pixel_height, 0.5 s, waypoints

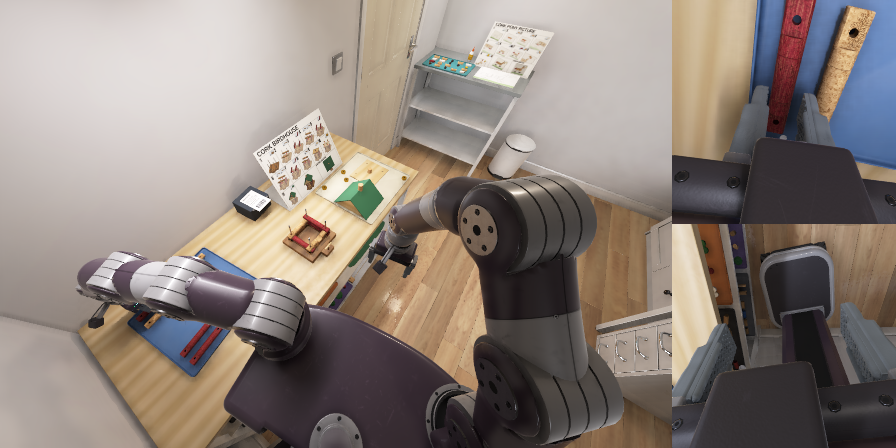R 154 638 306, 0 100 0, 90 0 -44, 94. L -653 839 251, -8 100 5, 87 10 -49, 28. Base. Head 26 55. Camera 889, 0 82 58, 100 0 0

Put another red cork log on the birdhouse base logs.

R387264251 L150306018500500500500 B500500500
